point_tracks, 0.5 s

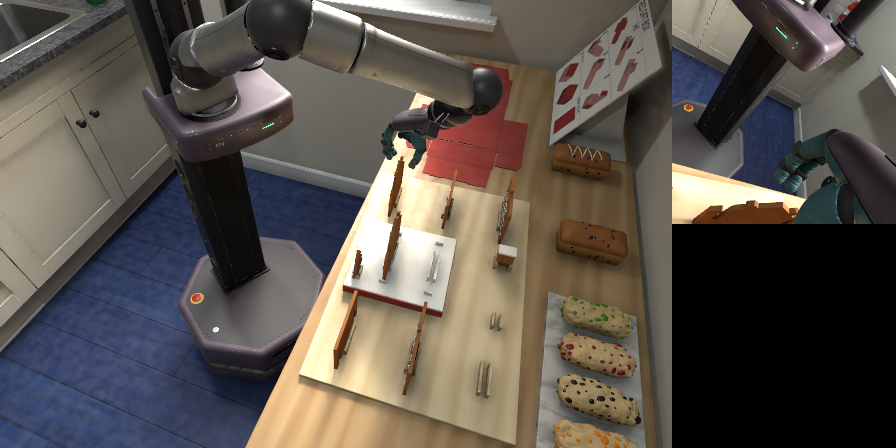R 142 -143 944, -3 64 77, -77 -50 39, 36, tips 14 21 125, 24 72 125, 7 73 126, -10 40 66, -22 39 59. Base. Camera 1612, -1 -67 -74
0: (409.8, 110.1, 0.851)
1: (411.9, 162.6, 0.933)
2: (390.2, 150.9, 0.955)
3: (0.014, 0.021, 0.125)
4: (0.024, 0.072, 0.125)
5: (0.007, 0.073, 0.126)
6: (-0.010, 0.040, 0.066)
7: (-0.022, 0.039, 0.059)
base: (0.000, 0.000, 0.000)

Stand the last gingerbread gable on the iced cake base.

0: (411.4, 104.3, 0.871)
1: (414.4, 154.4, 0.956)
2: (389.4, 148.4, 0.966)
3: (0.015, 0.021, 0.125)
6: (-0.010, 0.040, 0.065)
7: (-0.021, 0.039, 0.059)
